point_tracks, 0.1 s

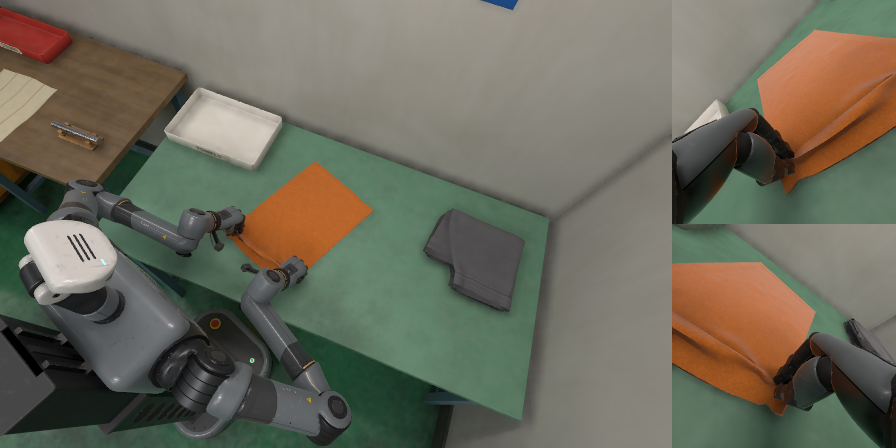R -143 165 1177, -7 43 90, 65 -66 37, 0, tips 15 35 124, 24 51 125, 6 51 126, -13 47 121. L -333 23 1232, -8 44 90, -65 66 -38, 0, tips 16 -36 124, 24 -53 126, 6 -52 124, -13 -48 121. Base. Camera 1162, 8 -44 -90
0: (289.1, 261.5, 1.069)
1: (288.4, 276.3, 1.174)
2: (292.7, 271.9, 1.181)
3: (0.015, 0.035, 0.124)
4: (0.024, 0.051, 0.125)
5: (0.006, 0.051, 0.126)
6: (-0.013, 0.047, 0.121)
10: (229.9, 213.3, 1.125)
11: (233.9, 231.8, 1.228)
12: (238.3, 227.8, 1.236)
13: (0.016, -0.036, 0.124)
14: (0.024, -0.053, 0.126)
15: (0.006, -0.052, 0.124)
16: (-0.013, -0.048, 0.121)
base: (0.000, 0.000, 0.000)

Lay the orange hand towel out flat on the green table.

0: (289.2, 262.2, 1.074)
1: (288.4, 277.1, 1.178)
2: (292.7, 272.7, 1.185)
3: (0.021, 0.065, 0.111)
4: (0.022, 0.031, 0.116)
5: (0.006, 0.040, 0.120)
6: (-0.013, 0.048, 0.121)
10: (230.0, 213.9, 1.129)
11: (233.8, 232.3, 1.233)
12: (238.3, 228.4, 1.240)
13: (0.020, -0.066, 0.110)
14: (0.022, -0.032, 0.116)
15: (0.006, -0.045, 0.120)
16: (-0.013, -0.049, 0.121)
